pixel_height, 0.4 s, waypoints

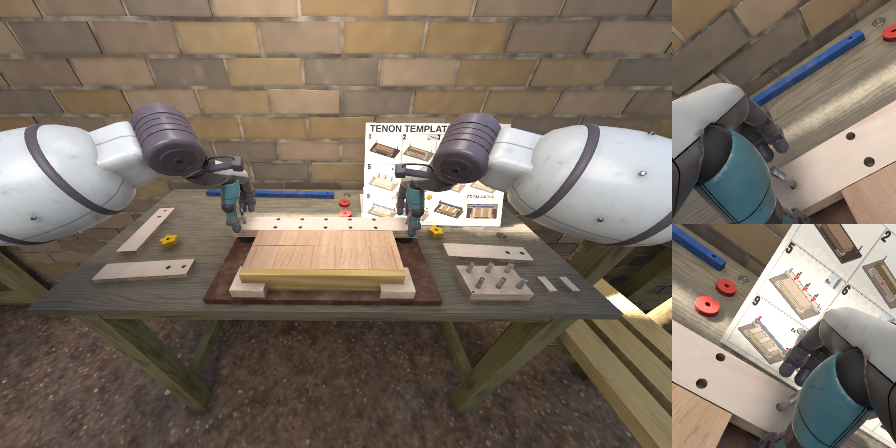R 188 342 478, 0 100 1, 1 -1 100, 68, tips 21 14 153, 30 102 155, 5 102 155. L -243 331 480, 0 100 0, -1 0 -100, 68, tips 21 -14 153, 29 -102 155, 6 -102 155. Camera 423, 0 60 80, 100 0 0

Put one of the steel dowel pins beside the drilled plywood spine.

R410204124t500500500i500500500m500500500 L234193152500503500499t500501500i500500500m500500500
